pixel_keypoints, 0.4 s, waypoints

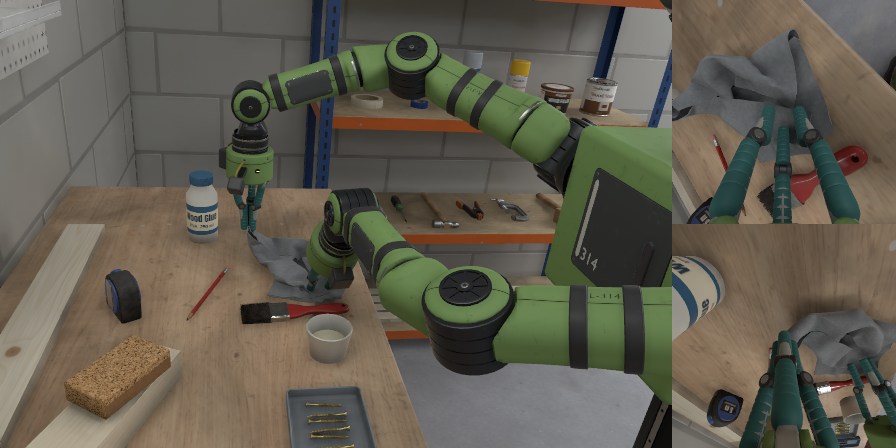R -163 -2 1075, -8 90 43, 90 -12 42, 4. L -29 98 1003, -22 50 83, 93 38 2, 25. Camera 538, 7 -90 -43

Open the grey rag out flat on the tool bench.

R413407501405499500420496502 L497538503492591502473580503
